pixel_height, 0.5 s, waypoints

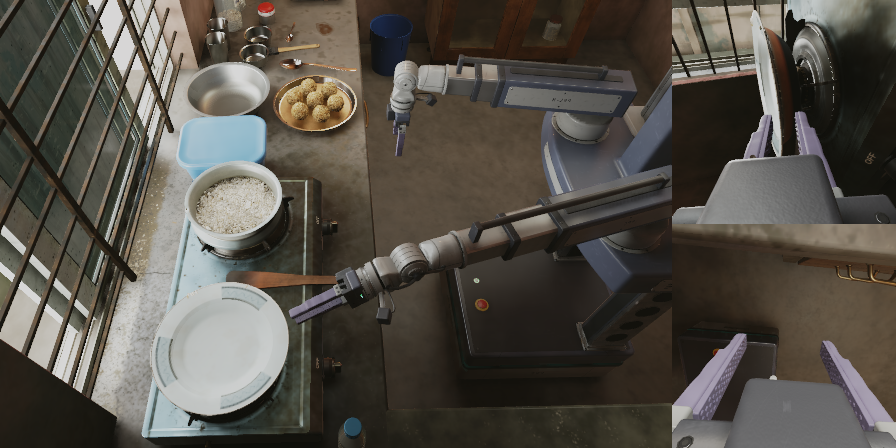R 180 1045 1049, 0 100 0, -2 0 100, 80. L -78 870 400, -90 26 -34, 25 96 9, 24. Camera 1051, -1 81 58, 100 1 0

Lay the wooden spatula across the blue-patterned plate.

R396140005 L300314180
